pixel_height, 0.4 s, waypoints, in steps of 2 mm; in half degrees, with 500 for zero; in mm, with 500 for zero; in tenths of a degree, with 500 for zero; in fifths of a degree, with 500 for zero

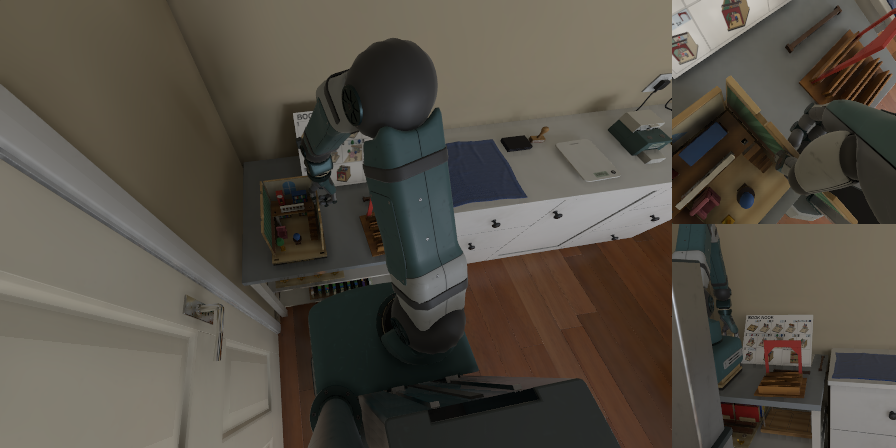R -80 687 468, -57 80 -18, 78 60 20, 0, tips 20 62 114, 23 75 99, 4 78 105. Base. Head -10 61. Camera 1652, 0 87 49, 100 0 0

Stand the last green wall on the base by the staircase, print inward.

R309201479t501510493i500498500m500499500 B500500500 E501500
